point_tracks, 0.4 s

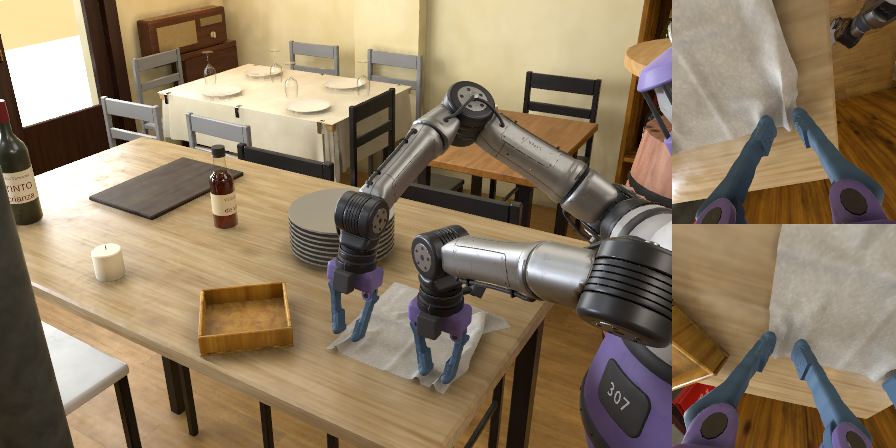R 22 180 1178, -9 93 35, 82 27 -50, 22. L 160 228 1075, 3 90 44, 82 23 -52, 22. Camera 711, -3 -90 -44
0: (355.2, 264.0, 1.136)
1: (337.9, 323.0, 1.189)
2: (358.0, 331.4, 1.168)
10: (439.3, 303.1, 1.022)
11: (448.5, 372.0, 1.064)
12: (424.6, 363.1, 1.086)

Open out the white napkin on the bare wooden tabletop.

0: (362.5, 244.3, 1.140)
1: (349.2, 301.1, 1.203)
2: (362.1, 312.4, 1.171)
10: (450.2, 277.1, 1.030)
11: (455.4, 348.9, 1.067)
12: (438.2, 335.8, 1.099)
